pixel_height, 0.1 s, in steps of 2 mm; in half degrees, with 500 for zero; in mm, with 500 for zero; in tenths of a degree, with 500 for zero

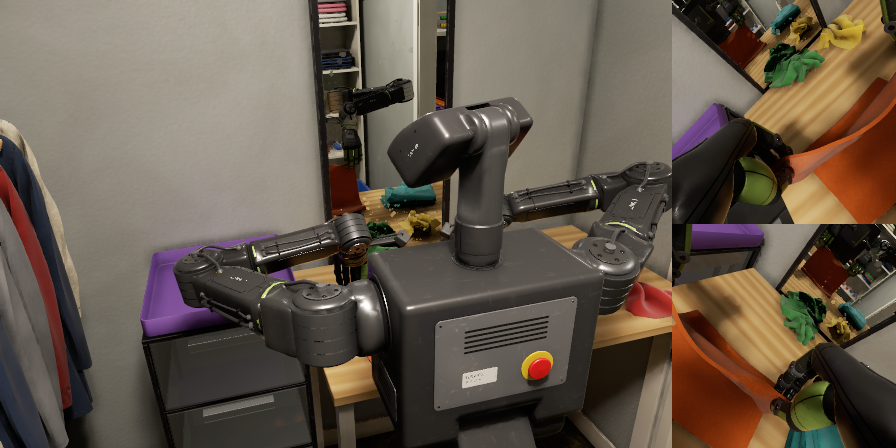R 241 607 1066, -1 100 1, -41 -1 91, 2, tips 16 38 124, 21 55 125, 4 55 125, -12 49 121, -27 52 110. L 19 609 1018, 0 100 1, 2 1 -100, 0, tips 18 -48 120, 26 -59 126, 4 -55 124, -13 -52 122, -28 -54 110. Base. Camera 1580, -2 40 92, 100 6 0

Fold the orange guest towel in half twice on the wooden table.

R452260505499499498498t501517494i499490496m500495498r500500500 L358275505498502500500t502478487i494519492m501506497r500500500l500500500 B500500500
